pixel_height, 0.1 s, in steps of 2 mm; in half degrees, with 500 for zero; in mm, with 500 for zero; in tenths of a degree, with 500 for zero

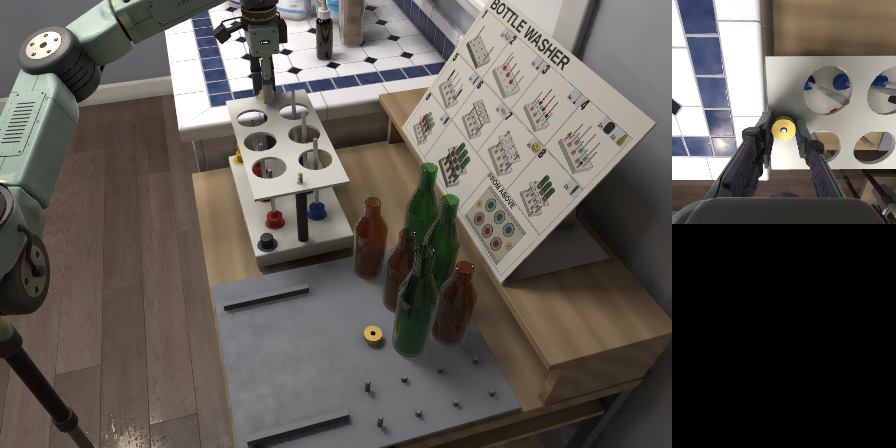R -137 584 975, -1 100 0, 28 0 -96, 27. Base. Camera 1582, 0 70 71, 100 -1 0

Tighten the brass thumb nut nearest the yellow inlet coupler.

R265089499500552499494 B500500500
